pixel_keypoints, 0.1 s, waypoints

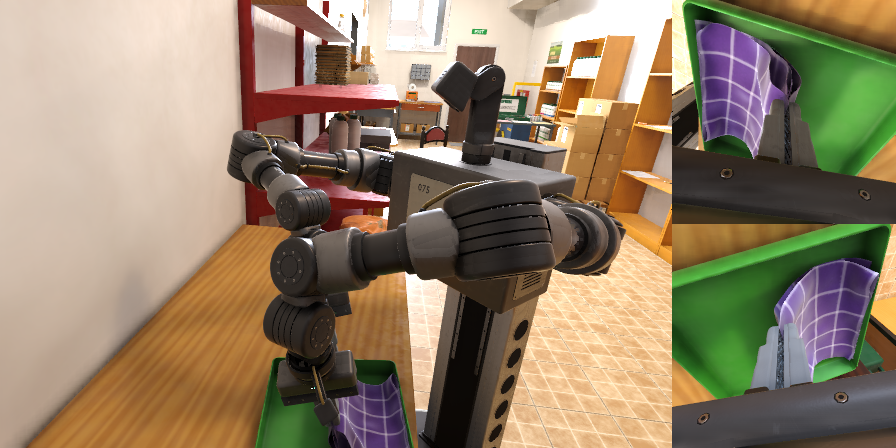R -9 251 789, 20 98 8, 98 -20 -1, 3. L -7 307 640, 20 83 51, -98 18 8, 2. Base. Camera 1414, 4 -93 -36

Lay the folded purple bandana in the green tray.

R482601500490689500499687500 L478710500490785500500783501 B500500500
